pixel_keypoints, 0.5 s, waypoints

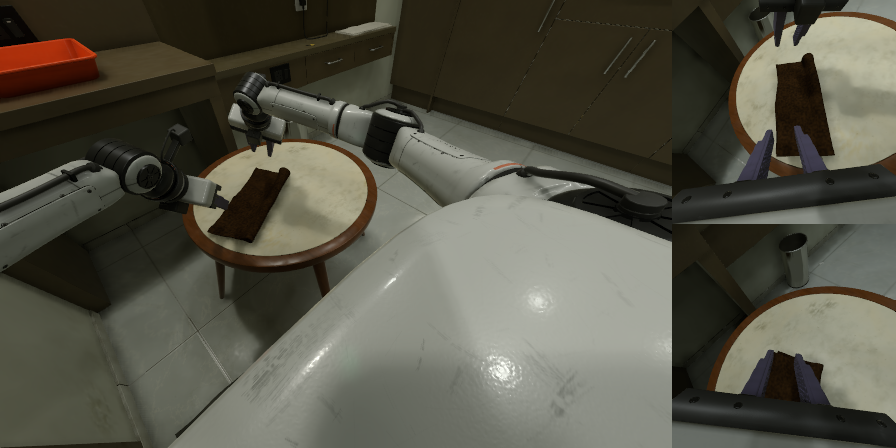R -229 -232 731, -23 13 96, 95 25 19, 38. L -298 -53 576, -6 9 99, 98 20 4, 38. Camera 977, 0 -66 -75

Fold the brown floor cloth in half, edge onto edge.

R445323434434356444454366445 L360430345403459379376449379
